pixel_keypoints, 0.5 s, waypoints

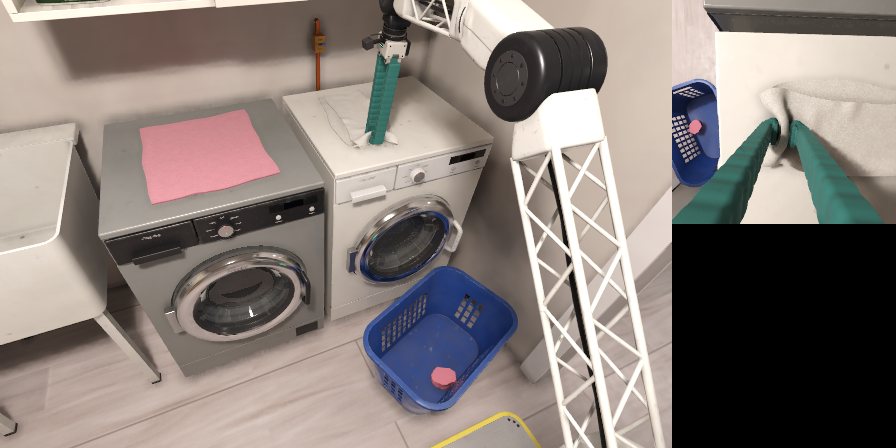R 128 -301 1225, -8 66 75, -26 -74 62, 21. Camera 1518, 3 -71 -70

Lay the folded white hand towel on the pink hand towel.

R544315503538368506536361498
